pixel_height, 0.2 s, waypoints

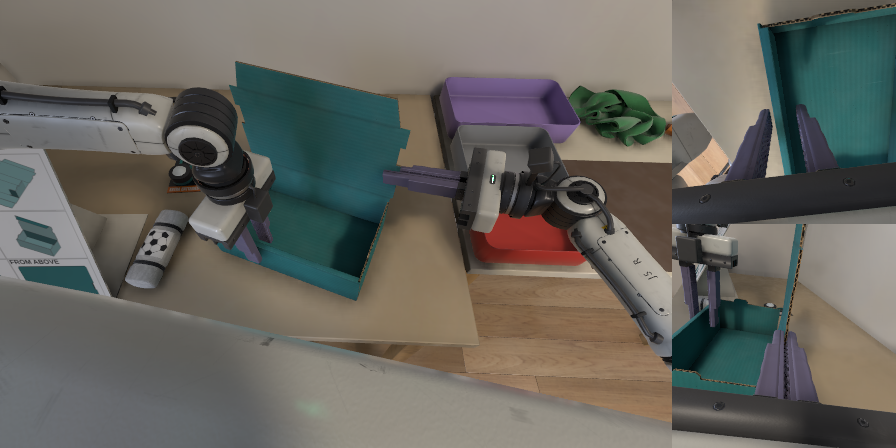R 93 389 342, -92 17 35, 36 -2 93, 2. L -134 469 248, 0 100 1, 36 -1 93, 30. Base. Head 12 58. Camera 544, 0 85 53, 100 0 0

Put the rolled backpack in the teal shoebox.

R390174154500500500498 L254237105500500500504 B500500500
